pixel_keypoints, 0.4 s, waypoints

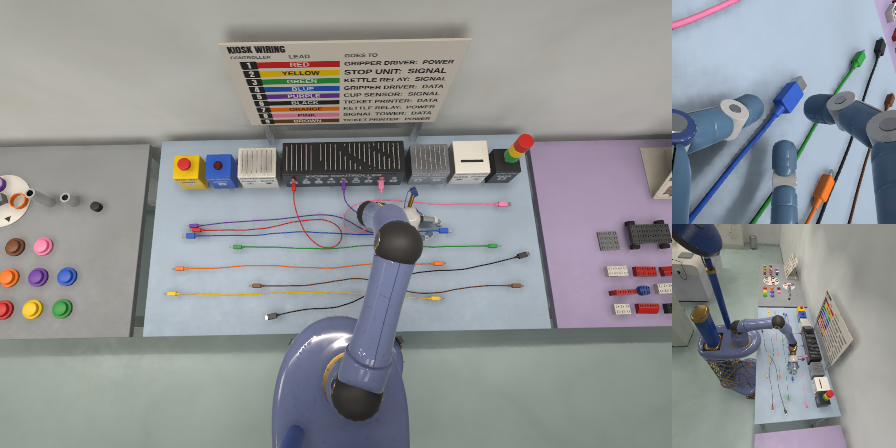R 298 5 1263, 81 13 57, 31 73 -61, 32, tips 0 -24 147, 20 12 147, -20 12 147. Base. Camera 1264, 0 -26 -97

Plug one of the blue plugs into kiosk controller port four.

R579500520602499518609517519t500502500i499499500m501499500 B500500500
